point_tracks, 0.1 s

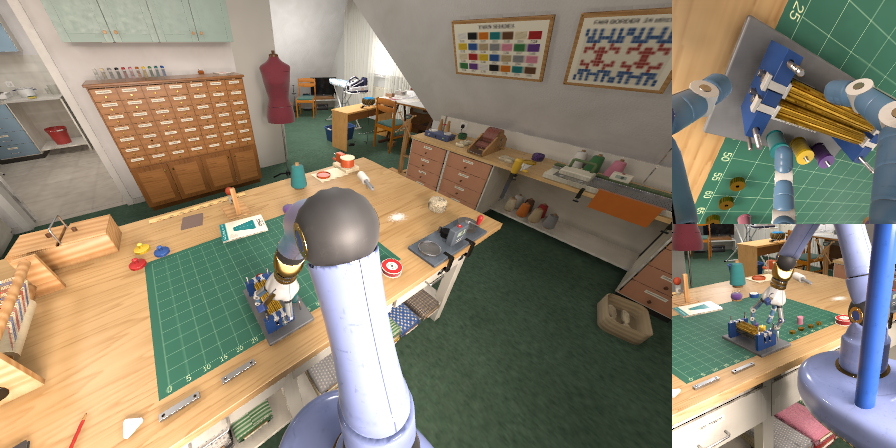R -176 245 741, -29 73 62, -54 -66 52, 79, tips 0 -53 146, 38 22 146, -39 23 147. Camera 749, 0 -80 -60
0: (282.4, 281.3, 0.666)
1: (283.3, 318.8, 0.715)
2: (269.7, 291.4, 0.767)
3: (0.000, -0.053, 0.146)
4: (0.038, 0.022, 0.146)
5: (-0.039, 0.023, 0.147)

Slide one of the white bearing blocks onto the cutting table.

0: (283.6, 283.5, 0.672)
1: (282.6, 317.9, 0.725)
2: (271.6, 295.6, 0.767)
3: (0.000, -0.045, 0.146)
4: (0.028, 0.016, 0.146)
5: (-0.028, 0.017, 0.147)
